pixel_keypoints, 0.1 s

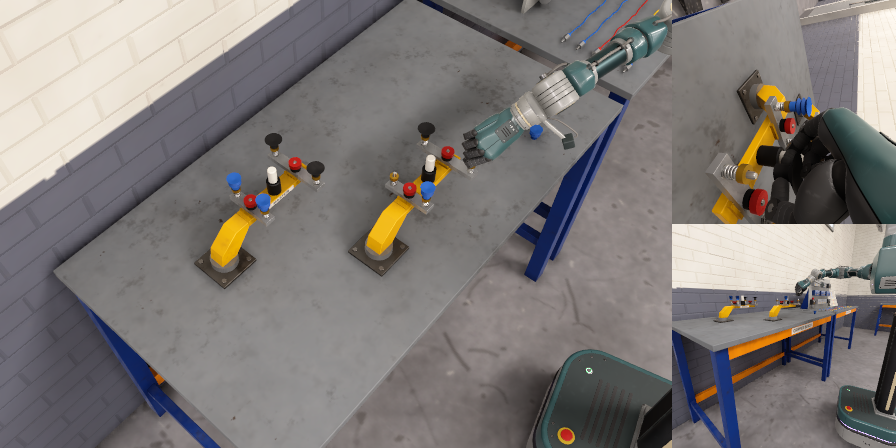R 289 -152 1479, -48 15 87, -61 65 -45, 5, tips 18 32 106, 18 58 109, 6 45 65, -10 42 57, -21 41 52. Base. Camera 2155, -2 -58 -82

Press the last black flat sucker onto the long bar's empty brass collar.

R670371506634388504630396506t500501499i501496498m500499502r500500501l501500501 B500500500
